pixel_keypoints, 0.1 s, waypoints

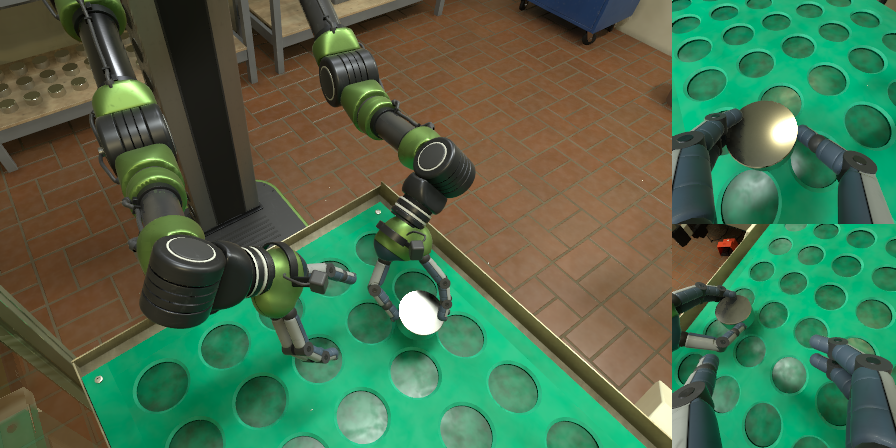R -6 141 627, 58 62 53, -32 77 -55, 100, tips 0 -81 142, 12 36 146, -12 36 147. L 114 140 732, 8 99 13, -100 8 -2, 62, tips 0 20 144, 12 -53 148, -12 -64 147. Camera 726, 3 -62 -78

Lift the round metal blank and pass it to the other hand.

R450571517518587516490706514t500500500i500500501m500500500 L550509495521614503563623488t500474488i500519500m500532501
